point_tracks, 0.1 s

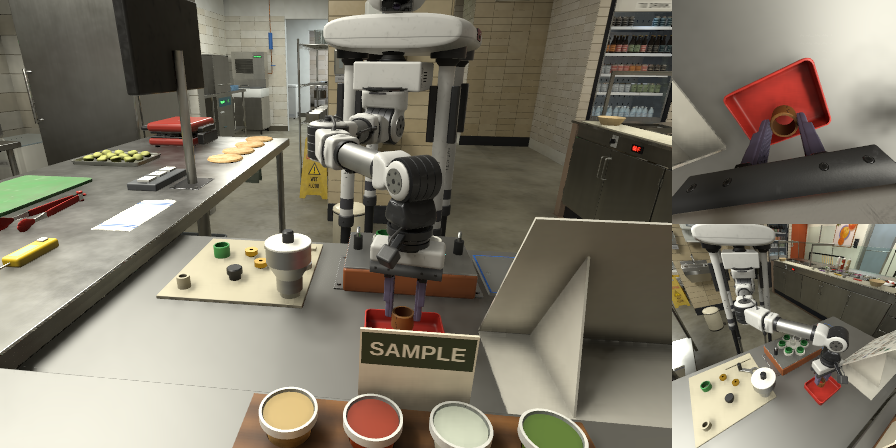R 112 142 681, -1 93 36, -96 -10 26, 36. Base. Camera 418, 1 -93 -36
0: (407.5, 242.5, 0.638)
1: (419.5, 311.6, 0.674)
2: (385.8, 306.3, 0.688)
base: (0.000, 0.000, 0.000)

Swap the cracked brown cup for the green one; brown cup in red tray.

0: (407.5, 250.2, 0.642)
1: (416.3, 318.0, 0.679)
2: (388.8, 313.6, 0.691)
